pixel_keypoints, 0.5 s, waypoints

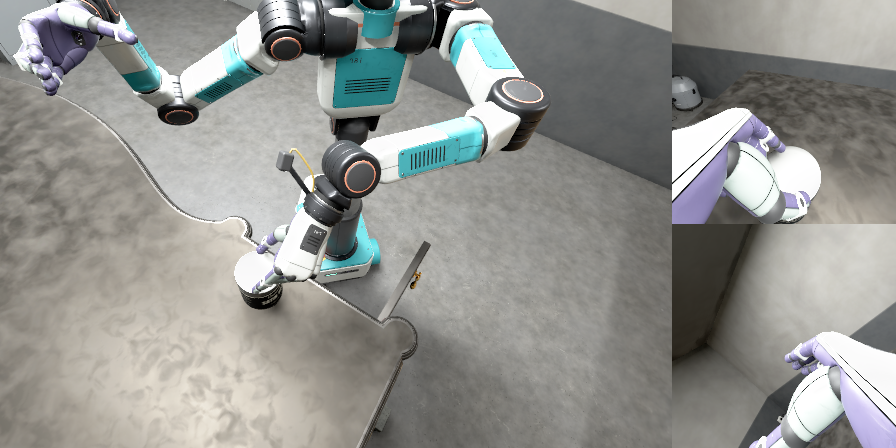R -319 -223 448, 80 49 -34, -59 56 -58, 93, tips 15 -10 122, 21 103 119, 4 105 123, -13 105 119, -28 101 98. L -123 72 580, -68 36 64, 3 -86 51, 29, tips 16 -14 123, 15 -83 123, 7 -32 71, -8 -28 64, -17 -31 56. Camera 1630, 7 -55 -83

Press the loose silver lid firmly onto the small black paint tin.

R203197500291221500203258500 L463528498423551496420579509t503462488i504537493m500500500r500500499l500500501
